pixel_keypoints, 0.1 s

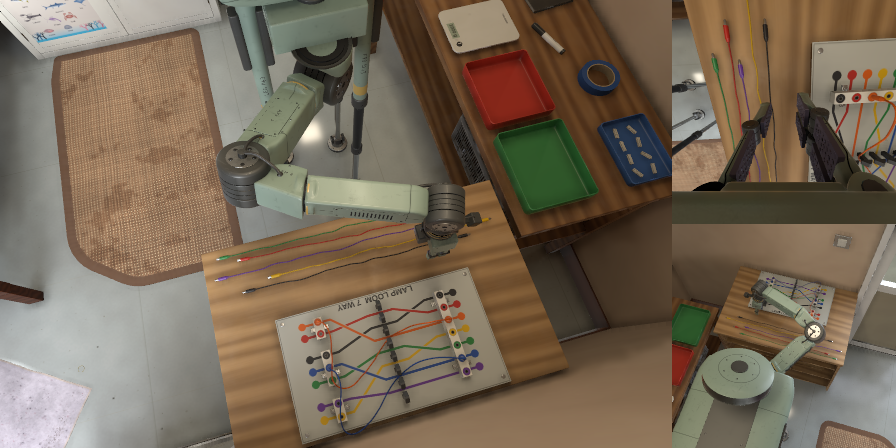R 226 47 954, 14 30 94, 21 92 -33, 32. Base. Camera 1038, 0 -32 -95

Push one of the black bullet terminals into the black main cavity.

R625491522609501520616531521 B500500500
